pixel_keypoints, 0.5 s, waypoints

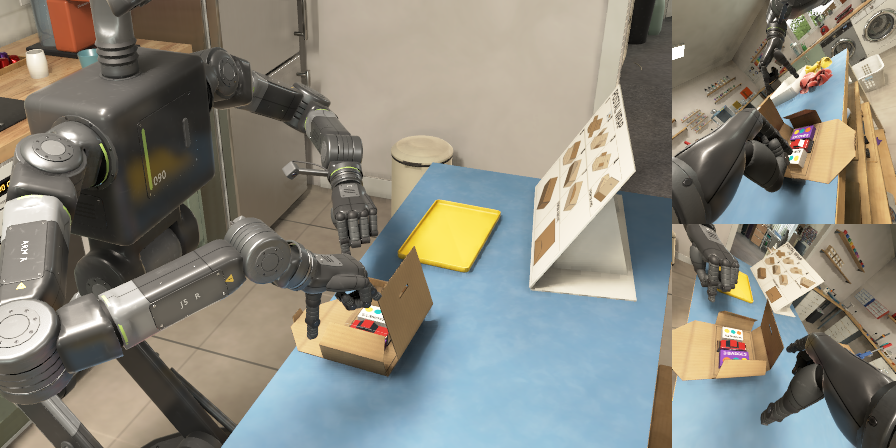R 14 133 1198, 20 78 59, 83 -46 33, 71, tips 15 -12 123, 15 104 124, 6 44 75, -10 40 66, -21 39 60. L 23 62 1437, 9 100 5, -9 -4 99, 0, tips 21 -44 81, 18 -47 124, 6 -44 74, -10 -40 66, -22 -38 59. Base. Camera 869, -3 -87 -50

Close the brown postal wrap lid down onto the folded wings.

R584504524544609517603603510t500500500i500502499m500499499r500500500l500500500 L480505470491603475495604475t500500500i500499500m500499501r500500500l500500500 B500500500
